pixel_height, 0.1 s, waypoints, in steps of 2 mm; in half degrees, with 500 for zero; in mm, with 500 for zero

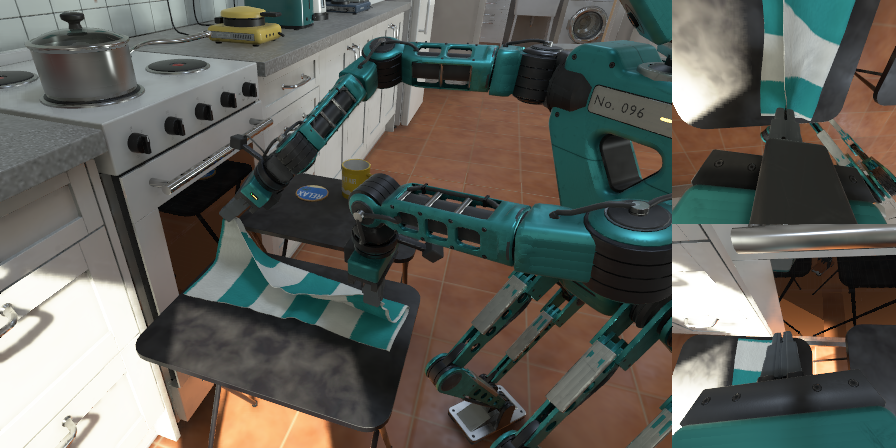R -216 450 755, -71 70 13, 14 -5 99, 2. L 71 491 549, 5 99 16, 45 -17 88, 2. Camera 1160, 1 53 85, 100 -1 0

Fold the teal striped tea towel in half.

R227212354504498500498 L377286339498501501498
